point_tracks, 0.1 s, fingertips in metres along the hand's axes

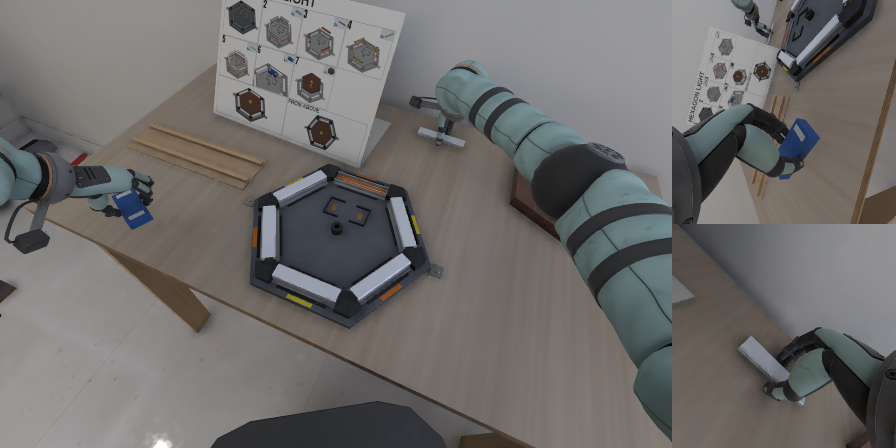R 258 -216 762, -2 59 81, 46 -71 53, 36, tips 13 15 104, 17 63 105, 4 64 105. L -341 -31 519, -21 38 90, -76 52 -39, 31, tips 12 -17 104, 18 -61 105, 3 -62 105. Base. Head -8 46. Camera 497, 2 -59 -81
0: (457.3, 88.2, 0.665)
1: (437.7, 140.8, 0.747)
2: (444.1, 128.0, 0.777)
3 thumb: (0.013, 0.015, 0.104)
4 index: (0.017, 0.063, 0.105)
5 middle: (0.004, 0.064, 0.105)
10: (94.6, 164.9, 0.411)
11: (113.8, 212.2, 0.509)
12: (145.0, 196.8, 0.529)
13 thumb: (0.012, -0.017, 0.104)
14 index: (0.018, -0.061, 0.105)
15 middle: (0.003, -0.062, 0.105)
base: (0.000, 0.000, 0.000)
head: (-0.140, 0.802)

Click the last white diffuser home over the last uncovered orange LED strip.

0: (456.8, 88.9, 0.667)
1: (437.2, 141.4, 0.749)
2: (443.6, 128.5, 0.779)
5 middle: (0.004, 0.063, 0.105)
10: (94.6, 164.8, 0.411)
11: (118.4, 209.8, 0.512)
12: (140.6, 198.9, 0.526)
13 thumb: (0.014, -0.031, 0.101)
14 index: (0.018, -0.051, 0.103)
15 middle: (0.003, -0.057, 0.104)
